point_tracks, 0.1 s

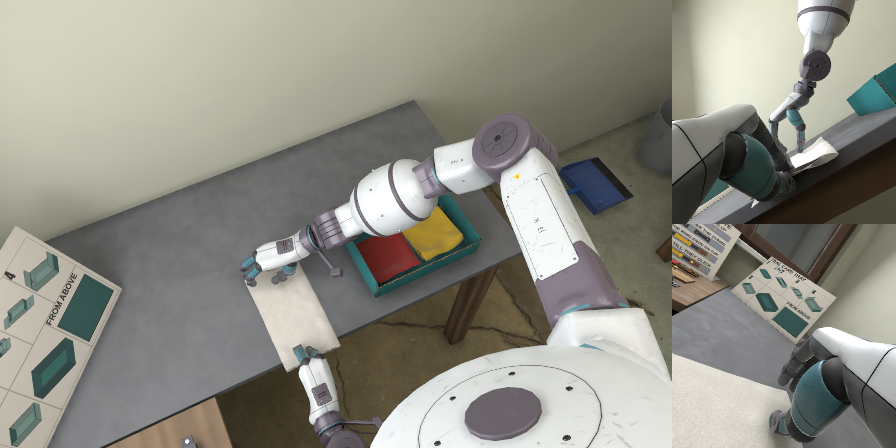R -179 138 1369, -35 54 77, -93 -6 -38, 37, tips 21 29 153, 30 86 154, 6 87 154. L -68 307 1282, -31 -26 92, 30 89 35, 0, tips 21 -45 154, 30 -61 154, 6 -62 155. Base. Camera 2007, -4 -52 -85
0: (276.3, 254.4, 1.277)
1: (274.8, 278.2, 1.380)
2: (252.4, 277.7, 1.358)
3: (0.021, 0.029, 0.153)
4: (0.030, 0.086, 0.154)
5: (0.006, 0.087, 0.154)
10: (320.7, 380.2, 1.172)
11: (307.6, 356.9, 1.286)
12: (304.9, 350.1, 1.279)
13: (0.021, -0.045, 0.154)
14: (0.030, -0.061, 0.154)
15: (0.006, -0.062, 0.155)
base: (0.000, 0.000, 0.000)

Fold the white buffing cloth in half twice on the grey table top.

0: (276.3, 254.5, 1.278)
1: (275.0, 278.3, 1.381)
2: (252.1, 277.8, 1.359)
3: (0.021, 0.027, 0.153)
5: (0.006, 0.088, 0.154)
10: (319.2, 376.6, 1.167)
11: (306.9, 355.1, 1.282)
12: (304.1, 348.1, 1.275)
13: (0.022, -0.060, 0.150)
14: (0.029, -0.054, 0.151)
15: (0.006, -0.058, 0.153)
